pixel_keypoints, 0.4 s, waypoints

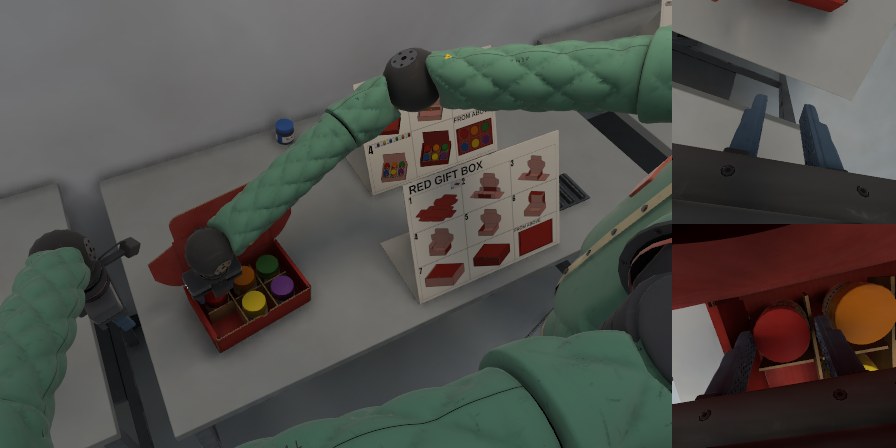R -266 147 1146, -15 46 88, 82 -44 37, 57. L -384 164 939, 8 54 84, 57 66 -48, 32. Base. Camera 1076, 4 -61 -80

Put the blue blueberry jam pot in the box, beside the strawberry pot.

R373551467 L256590500 B500500500
